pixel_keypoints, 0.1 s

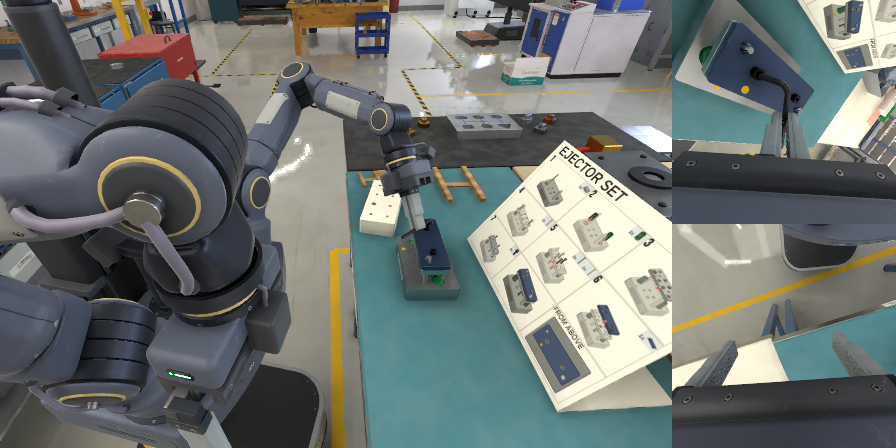R -80 142 323, 2 79 62, 22 -61 76, 110. L 168 0 727, 25 97 -1, 44 -12 -89, 5. Base. Camera 589, -2 -79 -62

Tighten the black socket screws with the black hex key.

R384597501 L558418531579495513575498505 B500500500
